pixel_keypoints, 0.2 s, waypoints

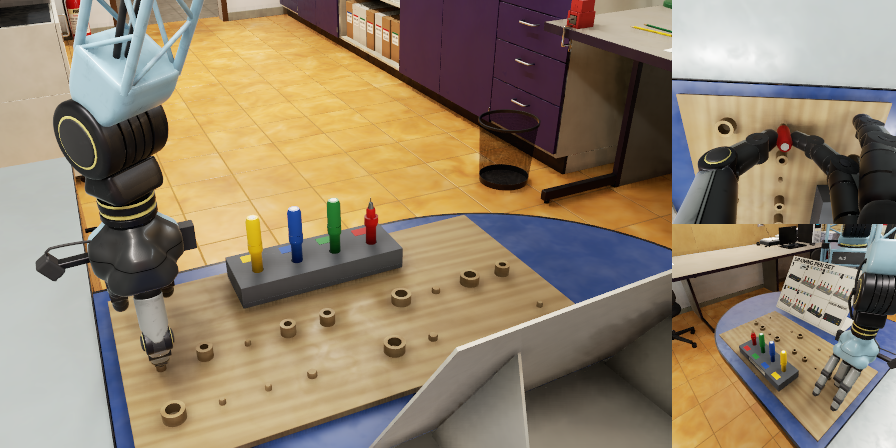R -219 140 803, 1 85 53, -38 -49 78, 13, tips 0 -19 175, 30 98 176, 0 17 178, -30 102 174. Camera 566, -3 -87 -49

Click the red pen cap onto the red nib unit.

R295492467314630475312614464t500517493i500500500m500474488r500500500
